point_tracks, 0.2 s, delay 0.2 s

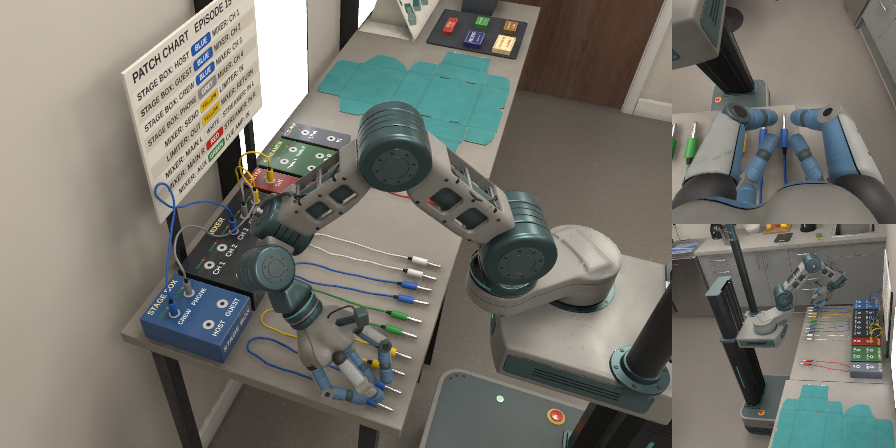R 57 260 973, 62 73 28, -77 64 2, 31, tips 0 -25 157, 25 0 158, 0 25 157, -25 0 157. Base. Camera 1758, 2 -73 -68
0: (323.8, 333.3, 0.940)
1: (382.6, 374.3, 0.973)
2: (358.2, 394.3, 0.974)
3: (0.000, -0.025, 0.157)
4: (0.025, 0.000, 0.158)
5: (0.000, 0.025, 0.157)
6: (-0.025, 0.000, 0.157)
base: (0.000, 0.000, 0.000)

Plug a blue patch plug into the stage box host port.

0: (323.4, 337.9, 0.946)
1: (383.4, 376.9, 0.978)
2: (357.9, 398.6, 0.979)
3: (0.000, -0.027, 0.157)
4: (0.027, 0.000, 0.158)
5: (0.000, 0.027, 0.157)
6: (-0.027, 0.000, 0.157)
